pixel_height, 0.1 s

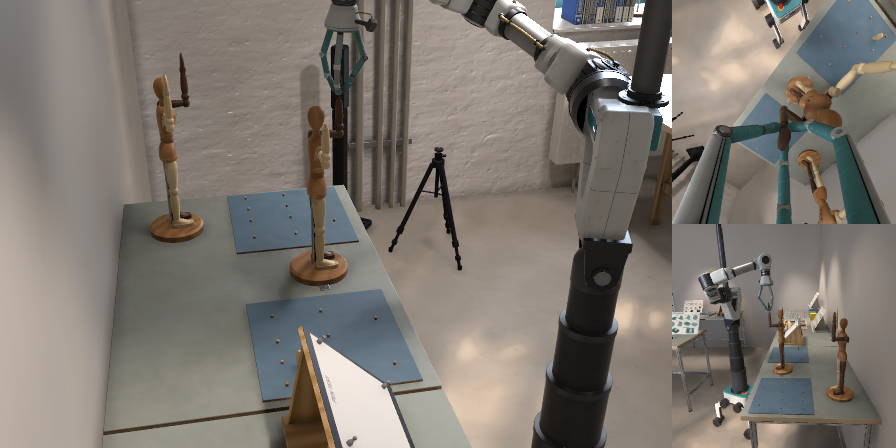R 5 591 1801, -5 100 4, -94 -4 -35, 11, tips 0 -12 199, 10 6 199, -10 6 199. Base. Camera 1050, 0 47 88, 100 0 0

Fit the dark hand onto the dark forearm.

R338091452501500500489t501509497i483490493m517493494
